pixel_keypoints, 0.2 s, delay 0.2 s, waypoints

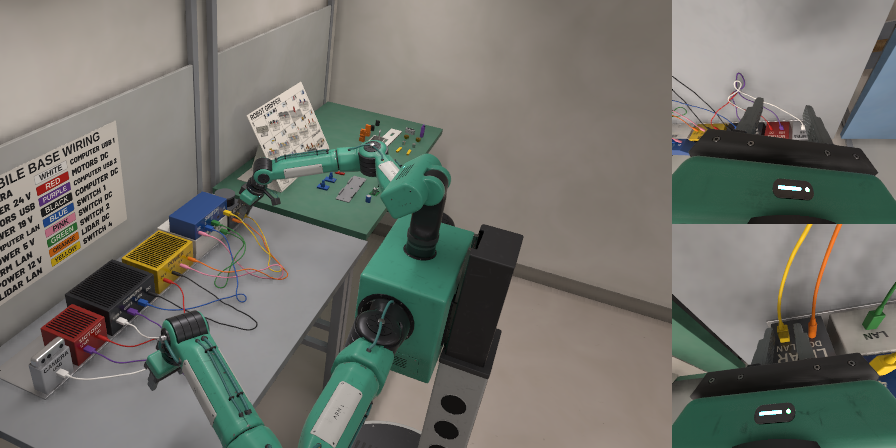R -329 -36 2117, -41 68 60, -39 47 -79, 29. L -371 334 1299, -38 59 71, -68 34 -65, 59. Base. Camera 1178, 9 -84 -53

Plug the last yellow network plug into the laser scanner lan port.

R426438489416471487411478491 L341689500315740500346712500 B500500500
